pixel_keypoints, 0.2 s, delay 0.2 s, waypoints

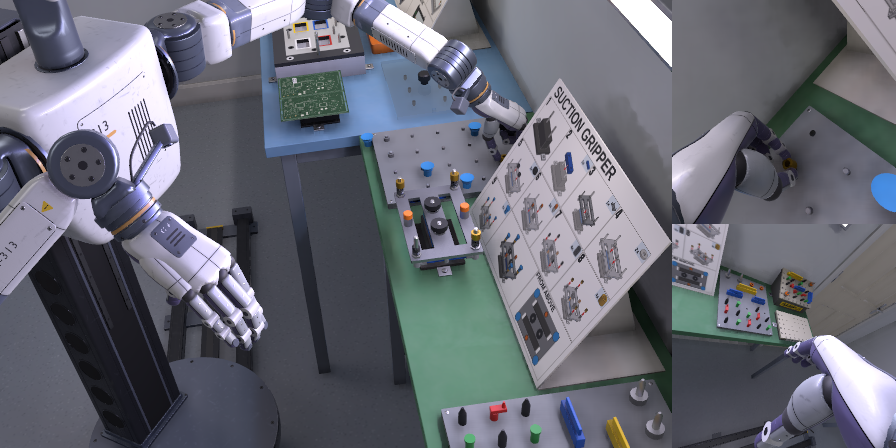R -141 100 877, 10 76 64, 89 23 -40, 96, tips 15 -12 123, 21 106 124, 4 106 125, -13 107 122, -28 104 102. L 336 -137 1517, 10 75 65, -98 -4 19, 2, tips 15 -34 124, 16 -60 125, 7 -43 72, -10 -40 64, -21 -39 58. Base. Camera 1754, -10 -76 -64

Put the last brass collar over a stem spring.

R354511499t500500500i500500500m500500500r500500500 L669312496662389495671389496t501491497i501510497m500500495r500500495l500500496 B500500500
